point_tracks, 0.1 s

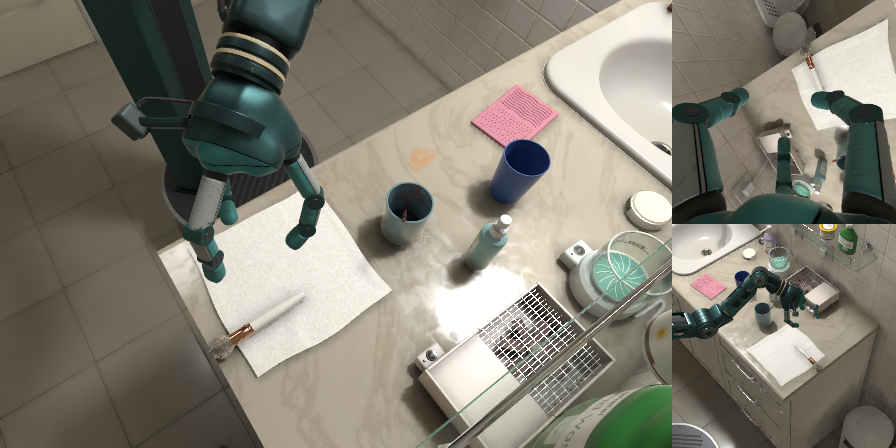R -89 12 452, -8 80 60, 41 -52 75, 79, tips 0 -54 152, 39 22 153, -39 23 153. Camera 670, 2 -47 -88
0: (241.7, 123.8, 0.381)
1: (217.3, 263.4, 0.415)
2: (272.7, 210.0, 0.490)
3: (0.000, -0.054, 0.152)
4: (0.039, 0.022, 0.153)
5: (-0.039, 0.023, 0.153)

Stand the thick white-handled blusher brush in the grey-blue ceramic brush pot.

0: (189.4, 141.3, 0.361)
1: (187.8, 274.2, 0.414)
2: (239.2, 221.9, 0.468)
3: (0.000, -0.044, 0.152)
4: (0.029, 0.016, 0.153)
5: (-0.029, 0.017, 0.153)
